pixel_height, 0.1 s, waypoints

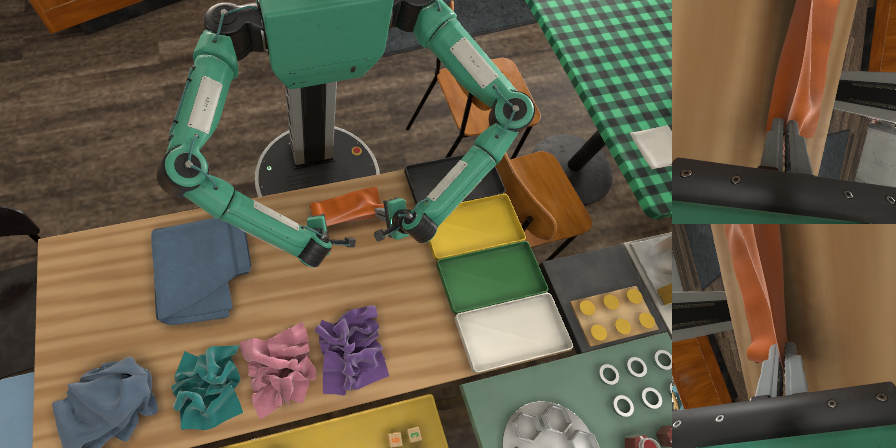R 2 1256 559, 10 74 66, 18 64 -75, 4. L 175 1256 603, -41 74 54, -18 -64 75, 4. Base. Camera 1293, 3 91 41, 100 -3 0

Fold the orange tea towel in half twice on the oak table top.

R324234028500500500501 L380221027500500500499 B500500500
